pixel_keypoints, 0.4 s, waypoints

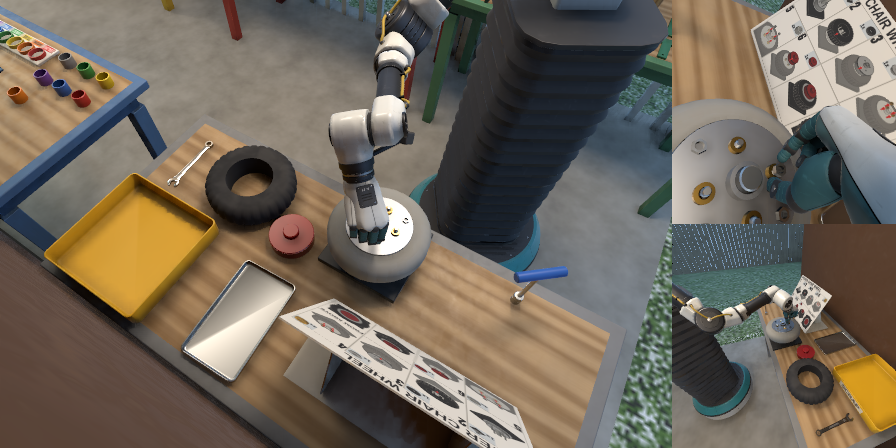R 74 18 862, 1 51 86, 28 82 -49, 9, tips 14 30 125, 15 64 126, 7 44 74, -10 41 66, -22 39 60. Base. Camera 887, -1 -51 -86

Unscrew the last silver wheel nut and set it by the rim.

R537464502532506500536519503t500500500i500500500m500500500r500500500l500500499 B500500500
